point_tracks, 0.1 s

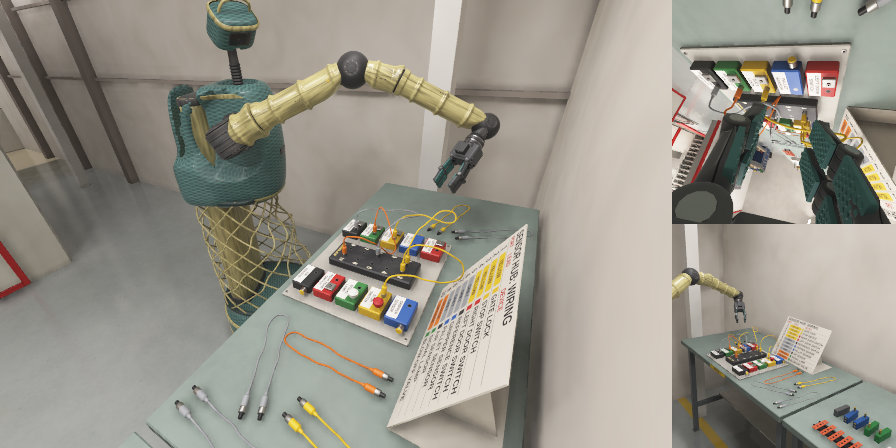R 366 -137 1034, -58 82 -4, 60 39 -70, 45. Base. Camera 1510, -5 -85 -52
0: (465.9, 152.2, 1.039)
1: (437.4, 178.6, 1.057)
2: (454.1, 184.5, 1.011)
base: (0.000, 0.000, 0.000)

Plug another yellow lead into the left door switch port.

0: (464.9, 166.9, 1.091)
1: (437.6, 190.4, 1.093)
2: (456.0, 196.5, 1.047)
